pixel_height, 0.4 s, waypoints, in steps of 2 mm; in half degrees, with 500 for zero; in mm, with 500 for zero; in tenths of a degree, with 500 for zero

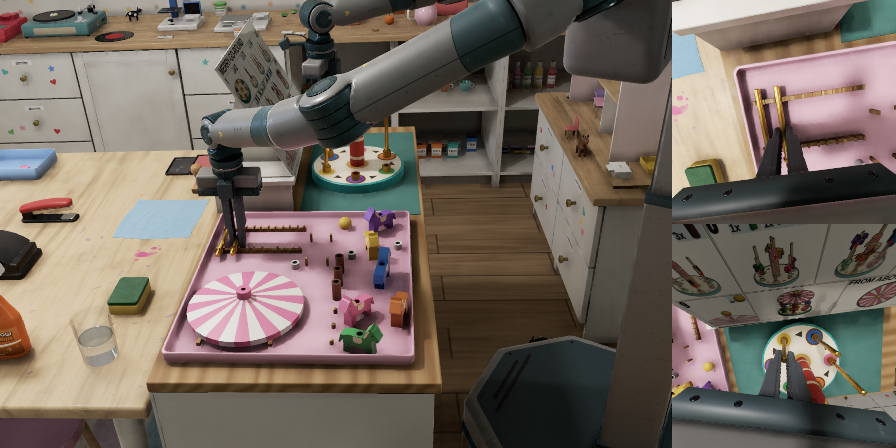R -61 646 1607, 0 100 0, 33 0 95, 10. L -255 787 1300, 0 100 0, 100 0 -8, 9. Base. Camera 1570, -3 50 86, 100 5 0

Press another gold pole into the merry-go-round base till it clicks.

R323117468500500500516 L251212422518502499492 B500500500
